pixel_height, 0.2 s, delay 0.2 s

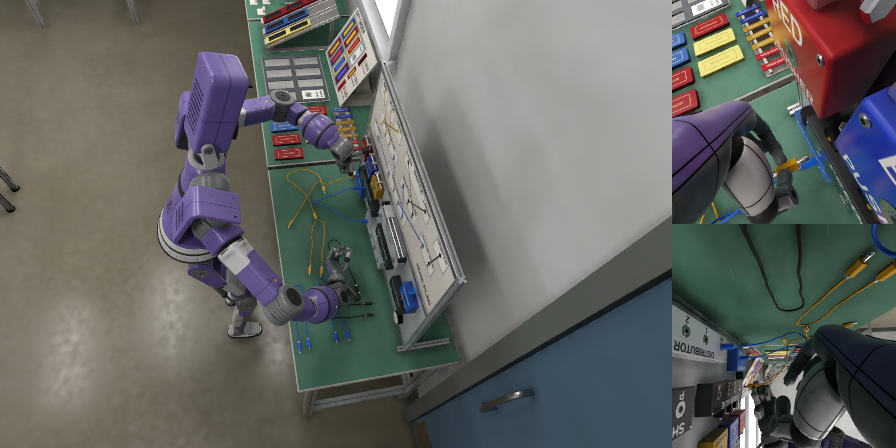R 160 1430 780, 37 -39 84, -43 73 53, 6, tips 18 32 106, 18 62 107, 6 44 74, -10 41 66. L 184 1429 1090, 32 88 -36, 15 -42 -90, 1, tips 18 -35 106, 19 -56 108, 6 -45 62, -10 -43 56. Base. Camera 1576, 7 85 52, 100 -8 0

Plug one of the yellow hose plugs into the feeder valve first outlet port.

R346244146500500500501t500499500i501501500m500500501r500500500 L353177151500502500499t501495497i501505498m500500500r500500500 B500500500
